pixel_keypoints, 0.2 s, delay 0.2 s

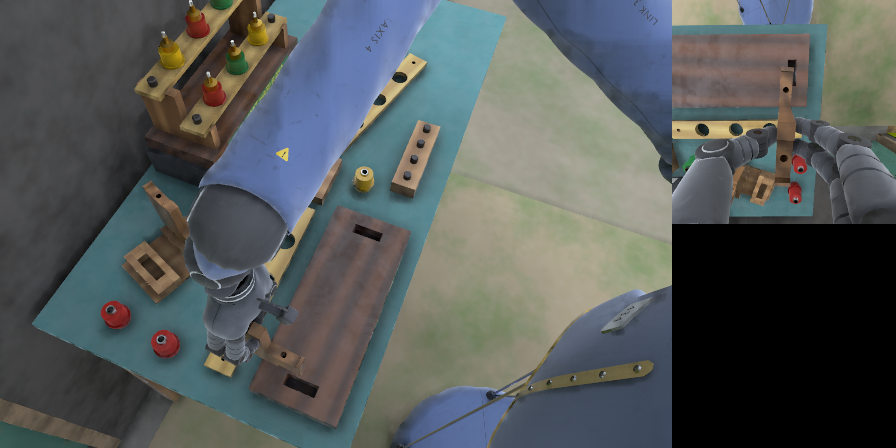R -134 161 765, -3 49 87, -44 77 -46, 14, tips 0 -18 175, 15 19 177, -15 19 177. Base. Camera 944, 2 -50 -86

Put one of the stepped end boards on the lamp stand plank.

R445666477453692476447710483t500520491i500482493m500482493
